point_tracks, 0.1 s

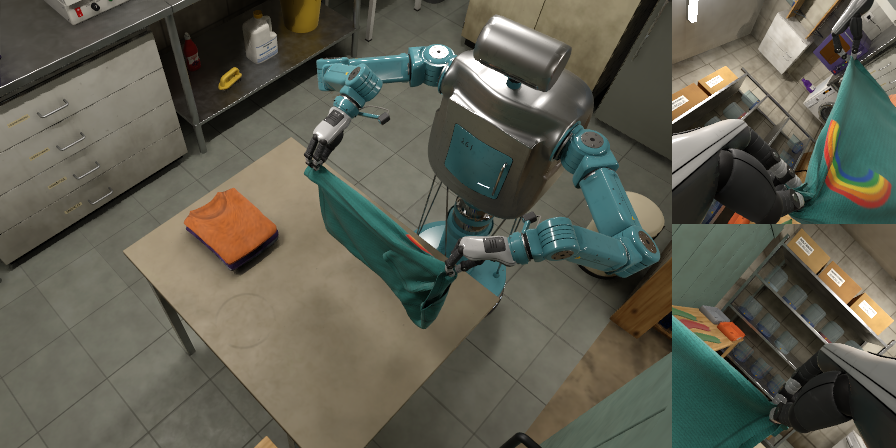R -42 -144 1294, -30 78 55, -59 31 -75, 0, tips 13 44 124, 18 56 124, 3 54 125. L 246 92 1140, -45 52 73, 89 25 37, 0, tips 14 -32 124, 21 -47 124, 3 -44 124. Base. Camera 1381, 2 -57 -82
0: (332.4, 119.8, 1.227)
1: (320.1, 162.6, 1.301)
2: (315.0, 164.5, 1.286)
3: (0.013, 0.044, 0.124)
4: (0.018, 0.056, 0.124)
5: (0.003, 0.054, 0.125)
10: (487.1, 238.0, 1.053)
11: (454.1, 267.2, 1.144)
12: (446.5, 265.1, 1.136)
13: (0.014, -0.032, 0.124)
14: (0.021, -0.047, 0.124)
15: (0.003, -0.044, 0.124)
base: (0.000, 0.000, 0.000)

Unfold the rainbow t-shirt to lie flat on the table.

0: (330.5, 121.3, 1.226)
1: (317.9, 164.3, 1.299)
2: (312.8, 166.0, 1.284)
3: (0.019, 0.075, 0.108)
4: (0.020, 0.038, 0.117)
5: (0.005, 0.043, 0.120)
10: (485.3, 239.5, 1.051)
11: (452.4, 268.8, 1.141)
12: (444.8, 266.8, 1.134)
13: (0.019, -0.062, 0.112)
14: (0.019, -0.027, 0.114)
15: (0.005, -0.036, 0.120)
